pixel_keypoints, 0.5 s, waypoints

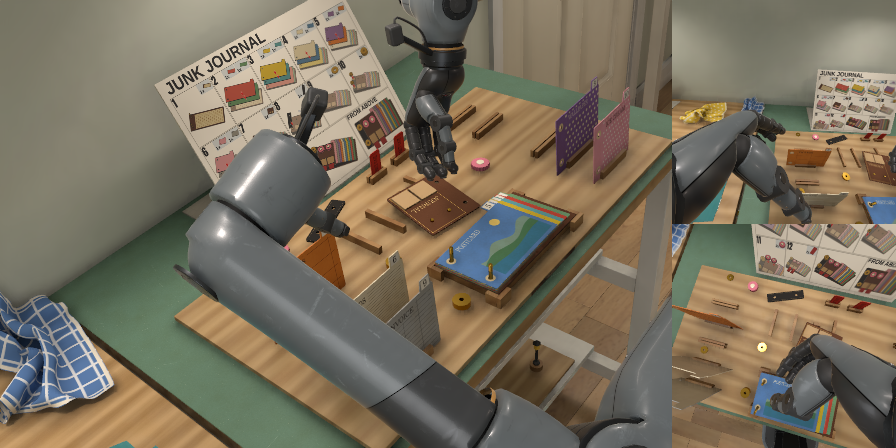R 146 -84 1089, 26 94 -21, -32 29 90, 25, tips 16 26 124, 25 67 125, 6 67 125, -14 68 121. L -51 1 823, 44 27 85, 88 6 -48, 96, tips 17 13 122, 29 -106 123, 6 -107 125, -18 -107 121. Base. Camera 1581, -14 -78 -61

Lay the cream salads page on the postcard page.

R573319425593450450569453453t500500500i500501500m500501500r500501500 L387448500 B500500500
